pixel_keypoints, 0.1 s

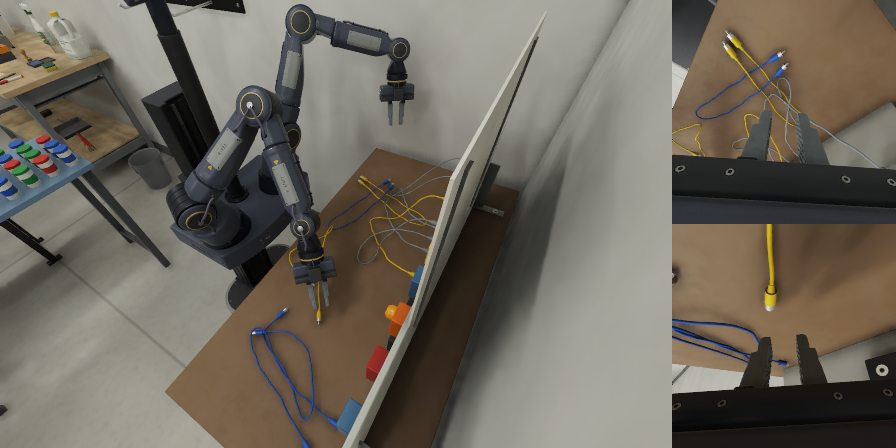R -42 217 840, 17 97 19, 98 -19 9, 24. L 214 -370 1087, 7 85 53, 100 -6 -3, 25. Base. Camera 1652, -6 -65 -76

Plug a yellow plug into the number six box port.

R477561504476623502492619501 L559291500 B500500500
